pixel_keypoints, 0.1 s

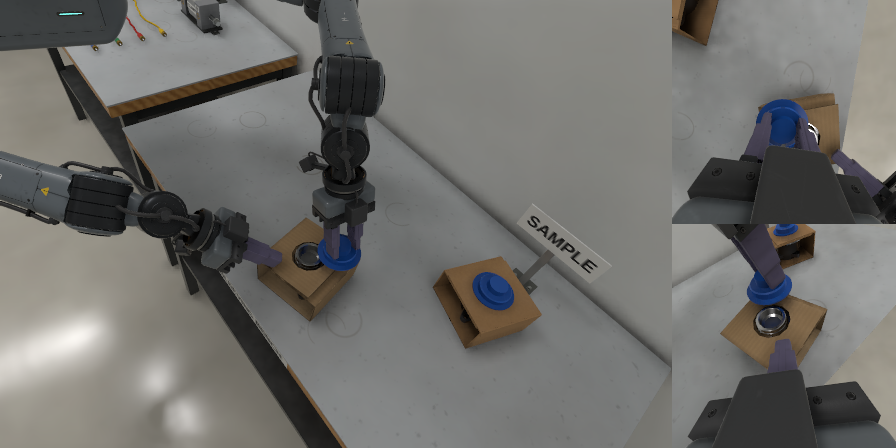R -115 62 721, 74 37 56, 6 79 -61, 0. L 13 38 715, 0 78 63, -84 34 -42, 35. Base. Camera 710, 14 -61 -78

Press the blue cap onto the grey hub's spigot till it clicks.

R376515502436544502436558502 L505447499499533510509527489 B500500500
